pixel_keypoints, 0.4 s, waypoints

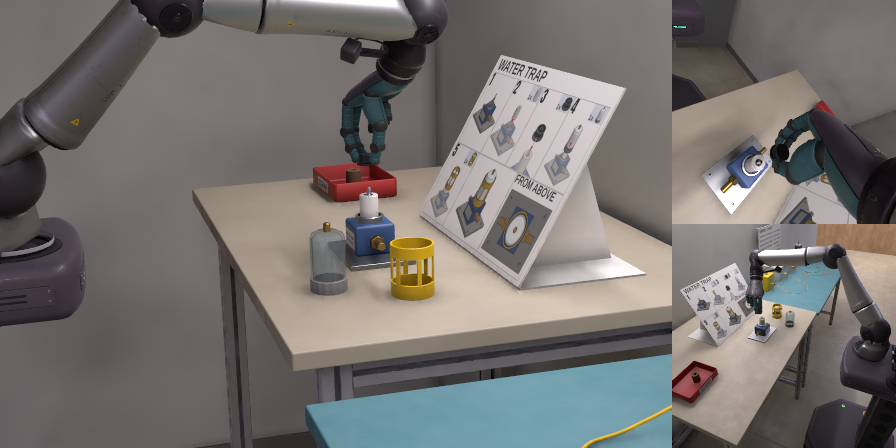R 45 -105 1678, 4 96 27, -58 -20 79, 20, tips 15 28 124, 24 61 125, 7 65 125, -10 43 56, -22 42 51. Base. Camera 494, -3 -96 -26

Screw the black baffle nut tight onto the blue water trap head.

R530284491538405496525402487t502519494i498490496m499489495r500500500l500500500 B500500500
